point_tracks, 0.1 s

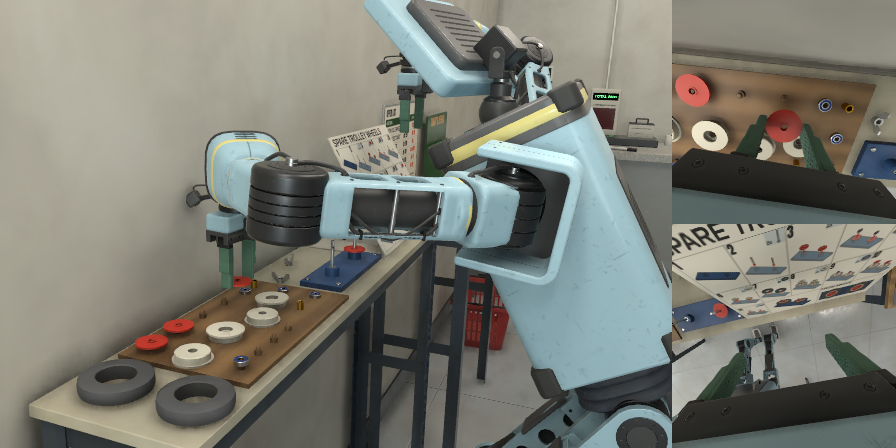R 179 -233 1523, -2 97 24, 38 -21 90, 110. L -172 93 1126, -3 97 24, 49 -20 85, 47. Base. Camera 421, 2 -97 -24
0: (413.2, 72.5, 1.494)
1: (402.8, 126.7, 1.464)
2: (417.7, 122.5, 1.581)
10: (236.5, 209.1, 1.097)
11: (248.4, 270.9, 1.154)
12: (224.7, 281.1, 1.098)
base: (0.000, 0.000, 0.000)

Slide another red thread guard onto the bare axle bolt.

0: (413.3, 72.3, 1.493)
1: (402.9, 126.4, 1.464)
2: (417.7, 122.2, 1.581)
10: (259.3, 198.9, 1.130)
11: (269.1, 260.3, 1.182)
12: (248.5, 267.8, 1.136)
